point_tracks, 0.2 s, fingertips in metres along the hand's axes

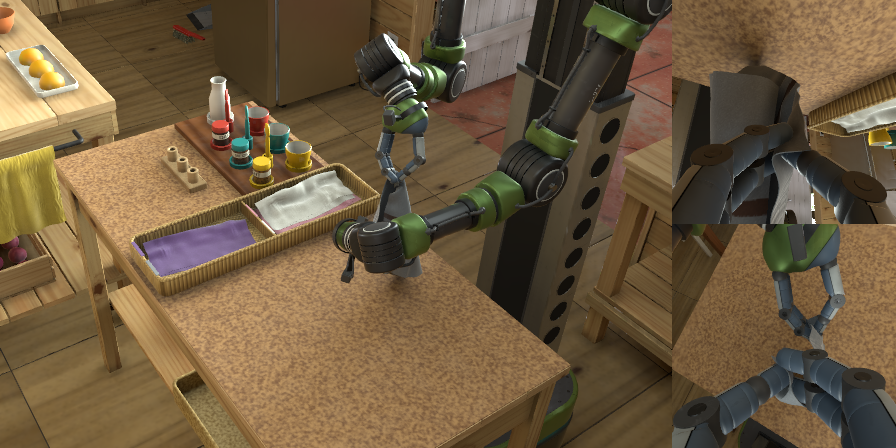R 121 -93 1560, -12 98 16, -91 -17 39, 0, tips 0 -3 141, 12 3 145, -12 3 144. L 65 37 1604, 23 9 97, -91 -32 25, 0, tips 0 5 146, 12 -2 147, -12 -5 148. Base. Camera 1183, 3 -79 -61
0: (404.7, 114.6, 1.542)
1: (401.4, 176.5, 1.557)
2: (391.9, 175.0, 1.564)
3 thumb: (0.000, -0.003, 0.141)
4 index: (0.012, 0.003, 0.145)
5 middle: (-0.012, 0.003, 0.144)
10: (355.0, 237.2, 1.488)
11: (362.7, 239.9, 1.607)
12: (371.9, 243.2, 1.602)
13 thumb: (0.000, 0.005, 0.146)
14 index: (0.012, -0.002, 0.147)
15 middle: (-0.012, -0.005, 0.148)
base: (0.000, 0.000, 0.000)

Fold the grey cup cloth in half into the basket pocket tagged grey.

0: (402.7, 116.5, 1.551)
1: (400.4, 178.1, 1.555)
2: (390.4, 177.0, 1.560)
3 thumb: (0.000, 0.009, 0.135)
4 index: (0.012, -0.008, 0.139)
5 middle: (-0.012, -0.008, 0.139)
10: (355.2, 238.0, 1.473)
11: (361.7, 243.9, 1.592)
12: (371.0, 247.2, 1.587)
13 thumb: (0.000, -0.018, 0.133)
14 index: (0.012, 0.015, 0.138)
15 middle: (-0.012, 0.016, 0.137)
